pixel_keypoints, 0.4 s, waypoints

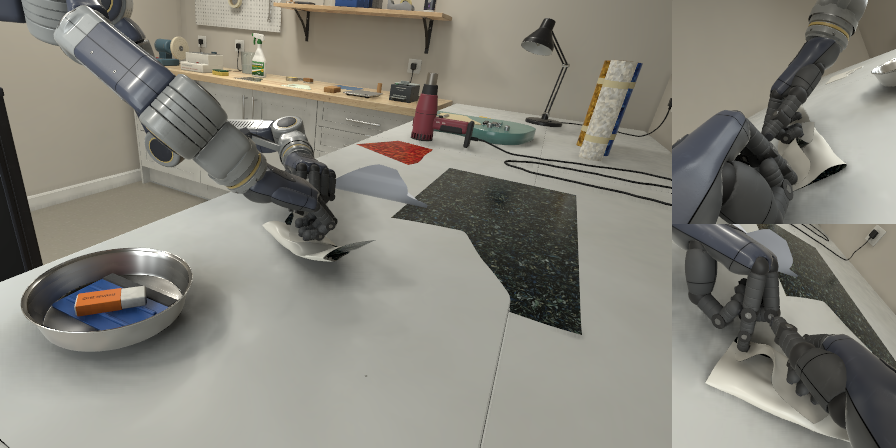R -67 25 597, 0 84 54, 88 -25 39, 0, tips 64 96 80, 22 66 96, 5 64 101, -12 63 97, -30 57 83. L -61 -9 667, -2 96 -28, -45 24 86, 0, tips 21 -44 80, 17 -47 124, 6 -43 75, -10 -40 66, -22 -39 60. Camera 282, 9 -91 -41

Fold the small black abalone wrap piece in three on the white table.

R471405501472524489484519487t500500499i500499500m500503501r500499500l500500500 L456397486451499487457495487t500499500i499497501m500500500r500500500l500500500
